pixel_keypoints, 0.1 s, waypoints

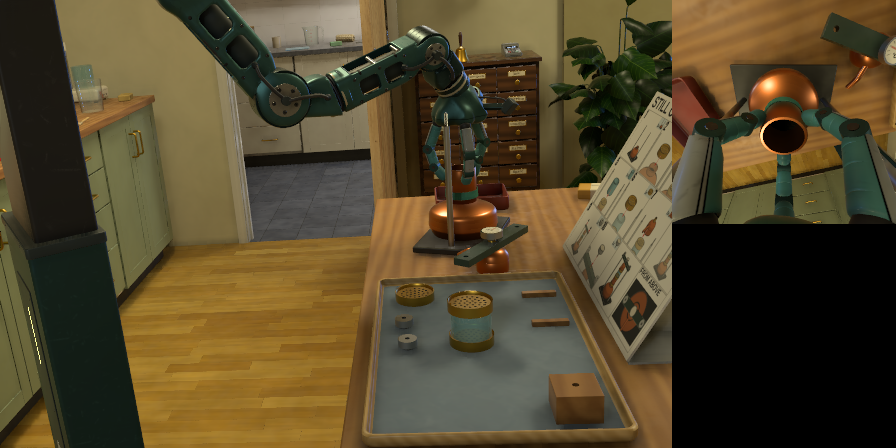R 229 -95 1409, 9 95 30, -80 25 -55, 49, tips 0 -33 152, 28 16 152, -29 17 153. Base. Camera 484, -9 -95 -30

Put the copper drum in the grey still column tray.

R620318498632411495613420501t500515495i483490493m519489492 B500500500
